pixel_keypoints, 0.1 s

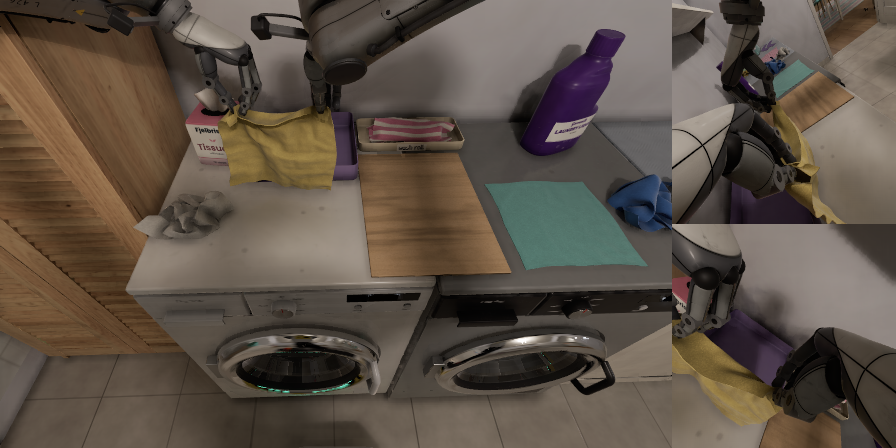R -27 -216 591, -1 65 76, -2 -76 65, 0, tips 18 46 132, 25 60 134, 6 59 134, -11 56 132. L -180 -216 595, 2 66 75, -100 5 -2, 0, tips 18 -44 133, 24 -59 135, 6 -58 134, -11 -55 132. Base. Head 0 49. Camera 548, 0 -66 -76

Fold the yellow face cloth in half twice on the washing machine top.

R482202496484316497485307497t501512495i498491497m500498499r500500500 L382203496396313497407312497t501486494i498511496m500503499r500499500 B500500500
